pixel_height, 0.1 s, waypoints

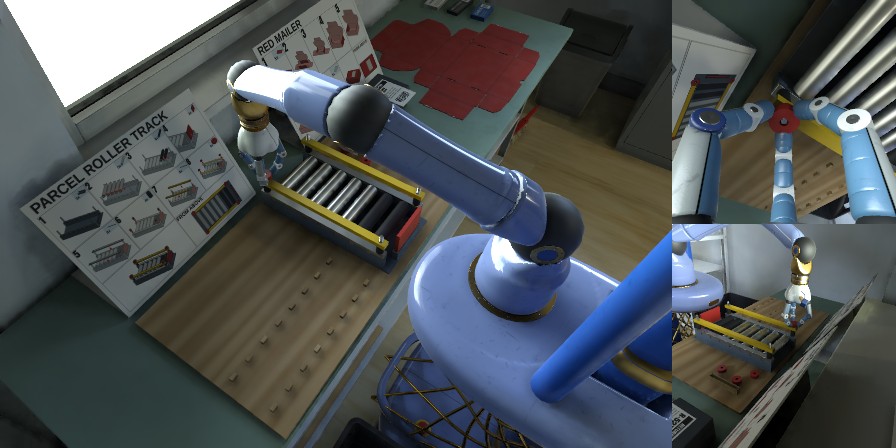R -165 779 750, 1 100 0, 89 -1 -45, 22, tips 0 -19 145, 16 9 146, -18 10 146. Base. Camera 900, 0 79 61, 100 0 0

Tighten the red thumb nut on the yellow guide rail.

R264172122500493500488t500500500i500500500m499500501 B500500500
